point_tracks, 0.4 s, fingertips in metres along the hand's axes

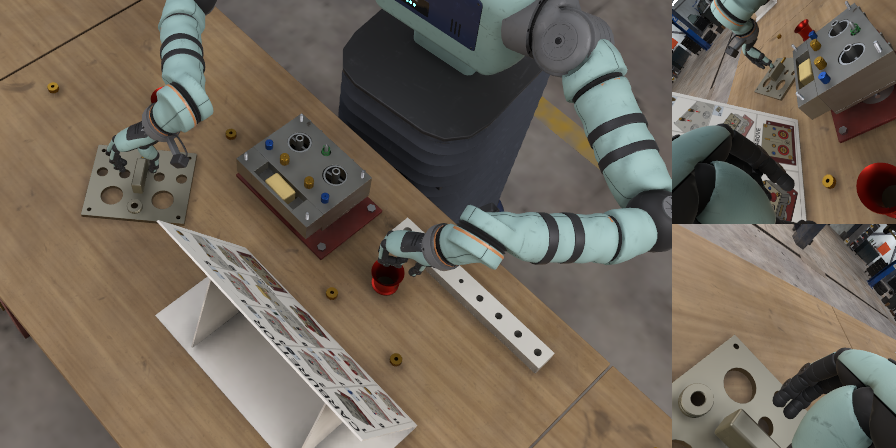R -345 -100 1521, -6 50 86, -100 -9 -2, 39, tips 12 13 105, 17 65 105, 4 65 106. L 97 64 1333, -6 51 86, 93 33 -13, 17, tips 13 -19 104, 13 -60 106, 5 -37 62. Base. Camera 2143, 6 -50 -86
0: (126.0, 124.0, 1.417)
1: (153.2, 167.1, 1.521)
2: (119.0, 164.0, 1.520)
3 thumb: (0.012, 0.013, 0.105)
4 index: (0.017, 0.065, 0.105)
5 middle: (0.004, 0.065, 0.106)
10: (409.2, 225.3, 1.229)
11: (410.5, 269.3, 1.330)
12: (387.4, 261.0, 1.335)
13 thumb: (0.013, -0.019, 0.104)
14 index: (0.013, -0.060, 0.106)
15 middle: (0.005, -0.037, 0.062)
base: (0.000, 0.000, 0.000)

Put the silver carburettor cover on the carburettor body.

0: (126.4, 126.8, 1.423)
1: (153.5, 169.6, 1.527)
2: (119.3, 166.4, 1.526)
4 index: (0.018, 0.065, 0.105)
10: (409.2, 225.3, 1.229)
11: (410.6, 269.3, 1.330)
12: (387.4, 261.0, 1.335)
15 middle: (0.005, -0.037, 0.061)
